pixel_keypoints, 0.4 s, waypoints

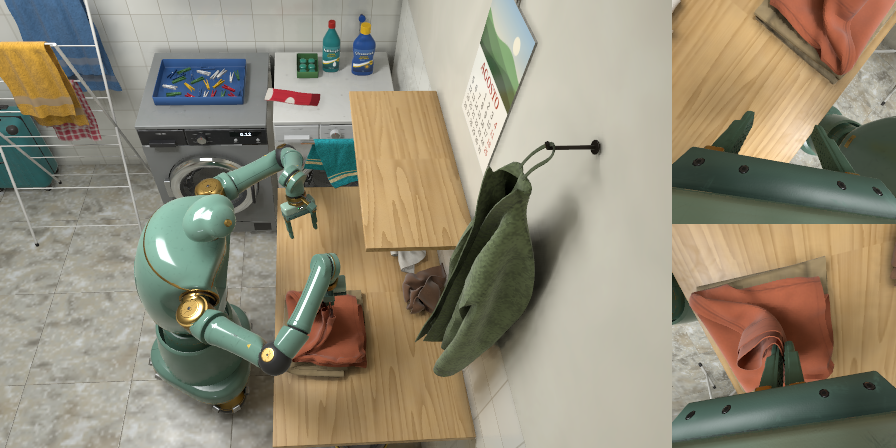R -20 249 1627, 5 60 80, 100 -8 -1, 5. L -115 21 1774, 13 81 57, -88 36 -31, 80. Base. Camera 2450, 3 -60 -80

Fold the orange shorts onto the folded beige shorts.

R505592521500620519505619520 L461465500454515500479500500 B500500500
